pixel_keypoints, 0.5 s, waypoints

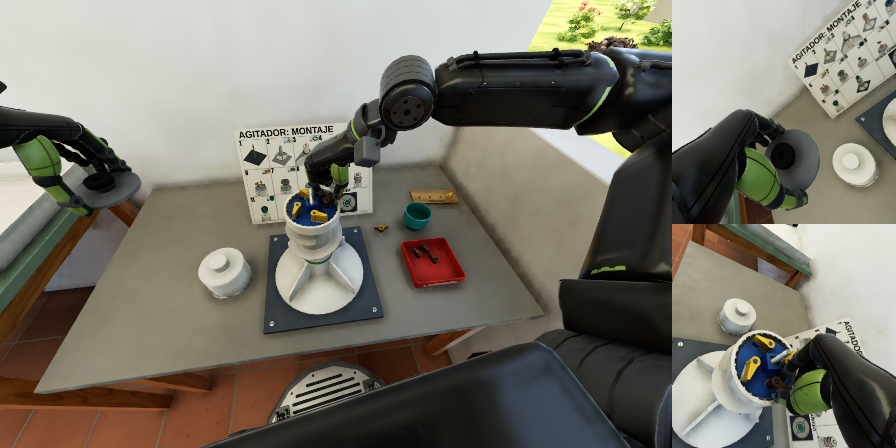R -16 -54 443, 0 64 77, -93 -28 23, 0, tips 15 36 125, 16 58 126, 6 43 73, -10 40 65, -22 39 59. L -352 -55 336, 0 64 77, 8 76 -64, 80, tips 16 -3 125, 20 -99 126, 4 -97 125, -12 -94 121, -28 -95 107. Camera 582, 0 -64 -77

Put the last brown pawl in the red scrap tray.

R491351449499446458487441461t501506499i501495499m500500498r500500498l500500499 L178316500248474515282418487t501478499i499509502m501511500r500500500l500499500
